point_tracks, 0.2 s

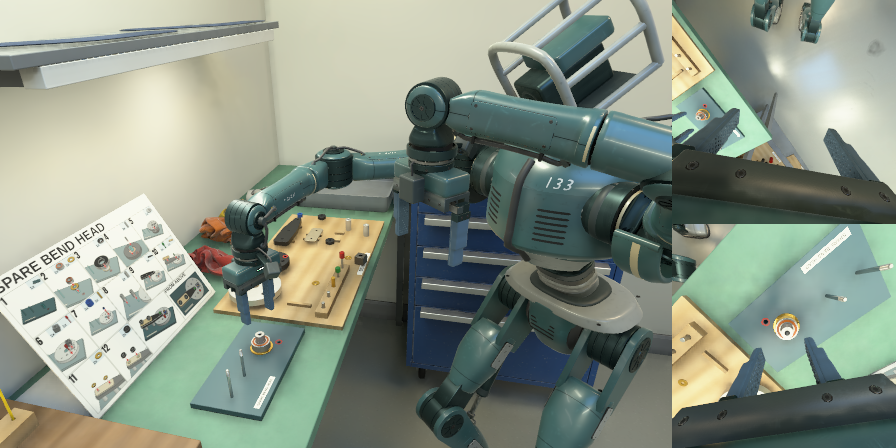R -160 177 952, 4 91 42, -64 34 -69, 52. L 139 26 713, 4 90 43, 52 35 -78, 110. Base. Camera 662, -4 -90 -43
0: (250.1, 258.1, 0.902)
1: (269.8, 301.5, 0.977)
2: (243.0, 318.1, 0.927)
10: (429.8, 165.2, 0.661)
11: (456.8, 257.4, 0.662)
12: (399.1, 225.2, 0.763)
base: (0.000, 0.000, 0.000)

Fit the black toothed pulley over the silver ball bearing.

0: (251.5, 241.5, 0.938)
1: (276.9, 281.0, 1.025)
2: (237.7, 303.4, 0.953)
10: (429.7, 165.1, 0.661)
11: (456.8, 257.3, 0.662)
12: (399.0, 225.1, 0.763)
